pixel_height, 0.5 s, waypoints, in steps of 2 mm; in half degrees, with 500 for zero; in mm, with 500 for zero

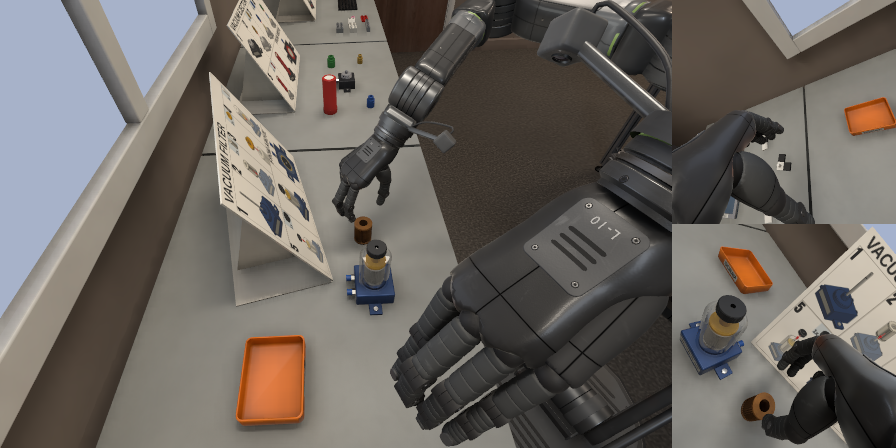R 42 496 491, 0 100 0, -86 0 -50, 56, tips 15 11 124, 24 82 125, 6 82 125, -10 40 66, -21 39 60. L 95 256 112, 0 100 0, 91 0 42, 96, tips 15 12 123, 21 -106 124, 4 -106 125, -13 -107 122, -28 -104 102. Camera 1457, -2 74 67, 100 3 0

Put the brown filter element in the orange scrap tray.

R362218456500492500499t500501500i500500500m500500500r500501500l500500500 L474341600
